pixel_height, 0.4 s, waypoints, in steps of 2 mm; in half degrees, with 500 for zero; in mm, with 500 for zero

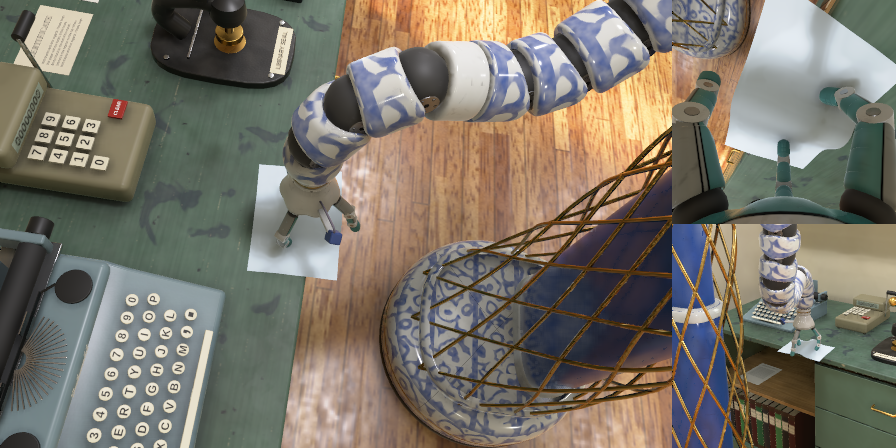R 59 869 410, 3 100 0, -99 3 11, 109, tips 0 -82 147, 44 27 146, -47 27 146. Camera 1664, 11 90 42, 99 -12 0

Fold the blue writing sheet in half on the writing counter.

R307213407500500500504t500500500i506499501m500500500
